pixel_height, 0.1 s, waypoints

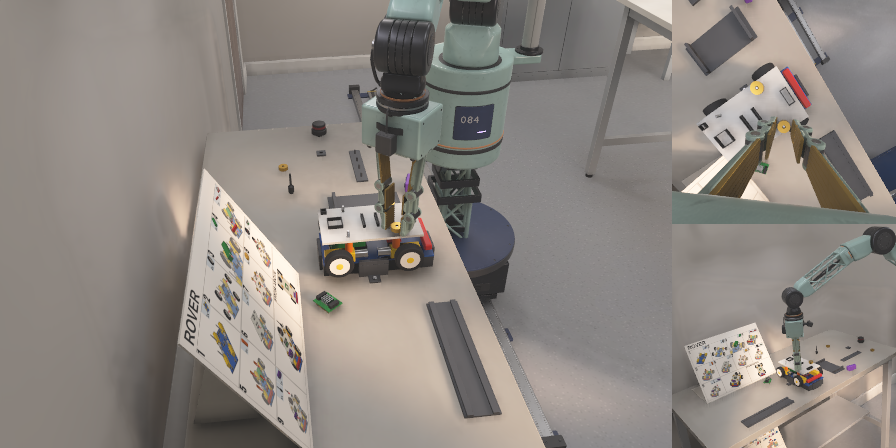R 101 674 960, 0 100 0, 81 0 -58, 30. Base. Camera 798, -2 58 81, 100 3 0

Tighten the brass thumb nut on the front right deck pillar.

R396218123500500500481 B499500500
